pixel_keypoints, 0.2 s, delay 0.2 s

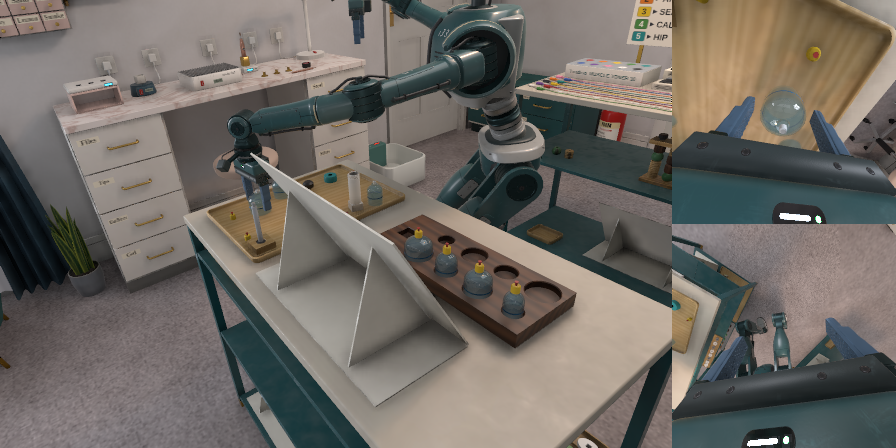R 80 -639 1530, 9 86 50, 16 -51 85, 110. L -206 -62 1189, 9 86 50, -63 -34 70, 78. Base. Camera 558, -9 -86 -50

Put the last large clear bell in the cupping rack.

R520163500 L414401500416458491429469509 B500500500
